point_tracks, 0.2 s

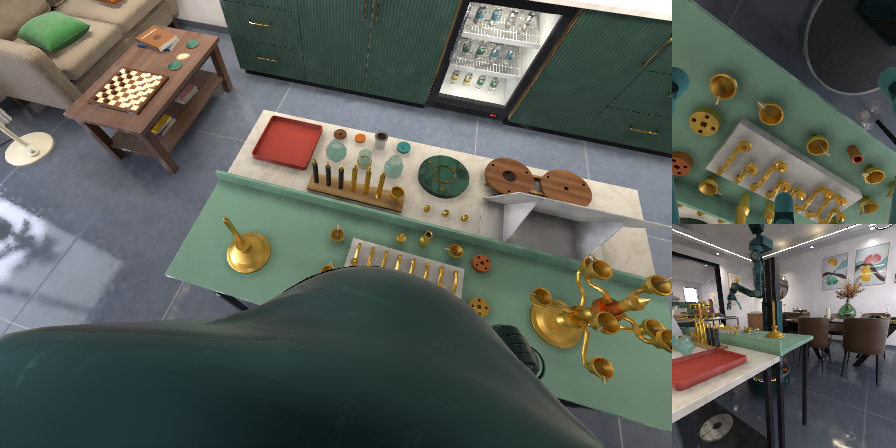R 331 313 655, 0 46 89, -99 -15 7, 148, tips 0 -84 153, 73 42 153, -73 42 153. Base. Camera 1705, 0 -46 -89
0: (511.3, 360.4, 0.548)
1: (520.9, 369.2, 0.649)
2: (444.5, 355.7, 0.661)
3: (0.000, -0.084, 0.153)
4: (0.073, 0.042, 0.153)
5: (-0.073, 0.042, 0.153)
base: (0.000, 0.000, 0.000)

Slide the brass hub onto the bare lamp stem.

0: (511.2, 360.9, 0.547)
1: (520.9, 369.7, 0.648)
2: (444.4, 356.1, 0.660)
base: (0.055, 0.000, 0.020)
